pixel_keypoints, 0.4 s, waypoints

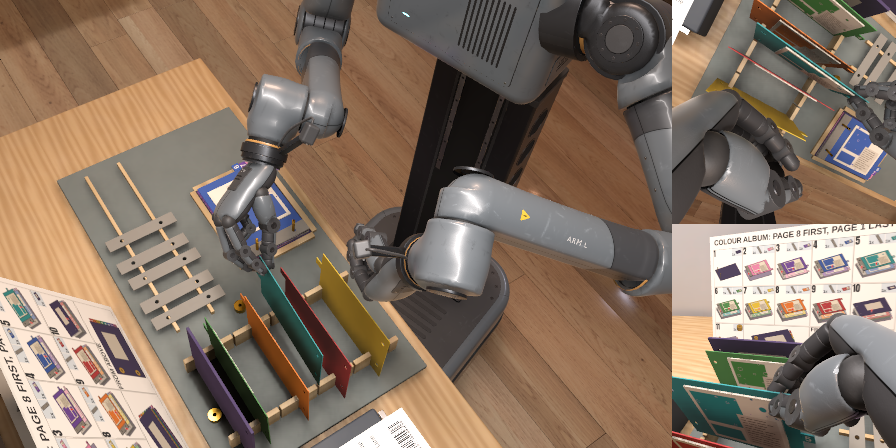R -101 53 1060, 32 91 27, -84 40 -36, 0, tips 16 42 123, 24 54 125, 6 54 124, -14 42 56. L 32 21 995, -32 -55 77, 11 -83 -54, 5, tips 17 -36 124, 24 -58 124, 6 -58 124, -14 -58 121. Camera 1091, 6 -56 -83

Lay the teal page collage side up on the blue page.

R341318556379430554367437555t504522491i499488495m500489494r500499500 L559607500525510500522534500t501499500i500501500m500500500r500500500
